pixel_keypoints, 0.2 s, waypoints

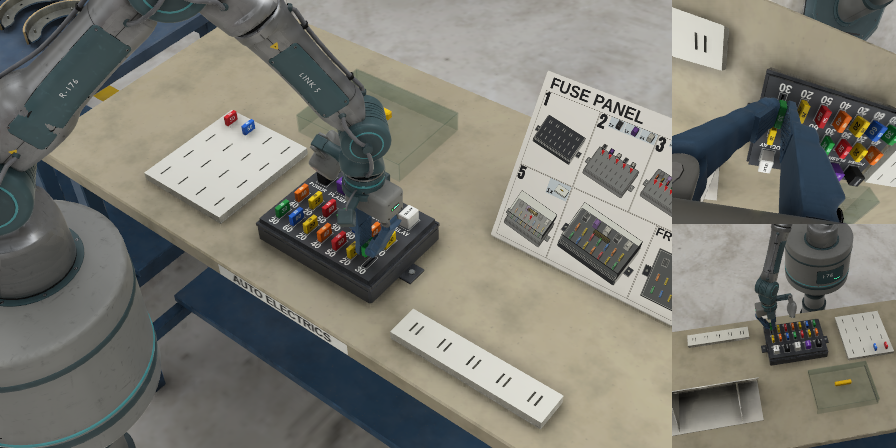R 50 34 1576, 4 69 72, -76 -45 48, 8. Base. Camera 1221, -8 -71 -70

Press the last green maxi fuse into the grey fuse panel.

R528454502534537503525528501 B501499500
